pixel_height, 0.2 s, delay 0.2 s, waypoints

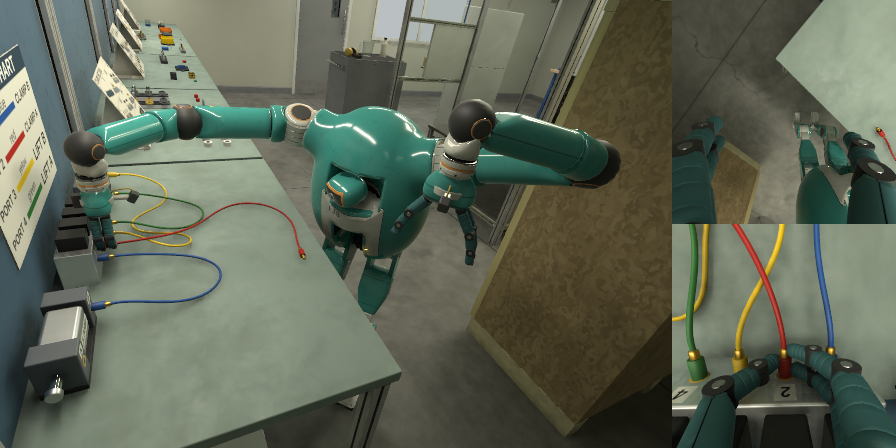R -480 570 721, -1 100 0, 43 0 -90, 8, tips 0 -13 145, 12 11 146, -12 13 146. L 237 385 584, 0 100 0, -90 0 44, 126, tips 0 75 145, 12 -74 147, -12 -74 147. Base. Camera 629, 7 53 84, 99 -12 0

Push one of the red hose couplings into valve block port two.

R108240060499500501492t500522489i500485493m500482492 L431240245500500500500 B501500500
